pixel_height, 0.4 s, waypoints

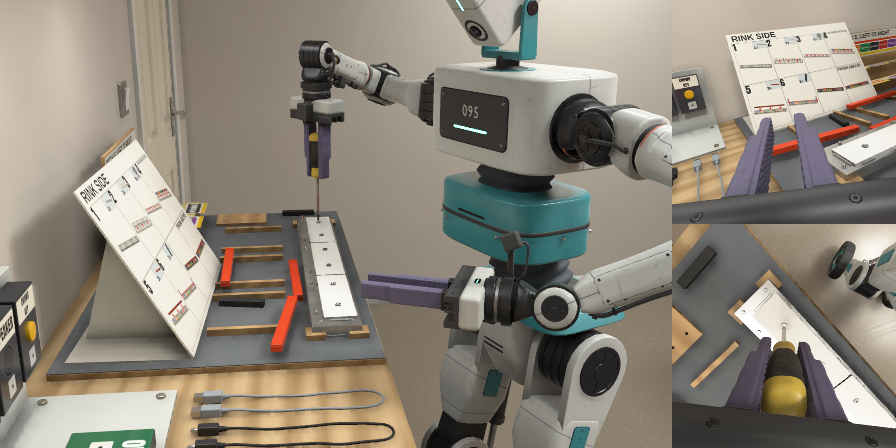R -45 373 1691, 0 100 1, 69 1 -73, 29. L 49 401 1045, -94 0 34, 34 0 94, 24. Base. Camera 531, 0 28 96, 100 1 0

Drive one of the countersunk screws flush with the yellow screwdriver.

R317171157499532501490 L372285130500500500500 B500500500
